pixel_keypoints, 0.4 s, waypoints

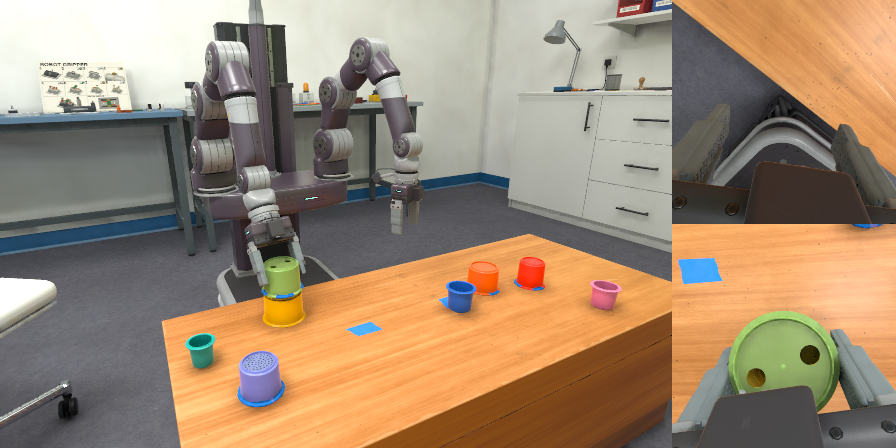R -119 111 893, 30 94 -13, -83 19 -52, 81. L 197 2 1157, 2 95 31, -57 27 -78, 94. Base. Camera 486, -2 -95 -31

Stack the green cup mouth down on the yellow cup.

R430500503464569501426585506 L569438500 B500500500
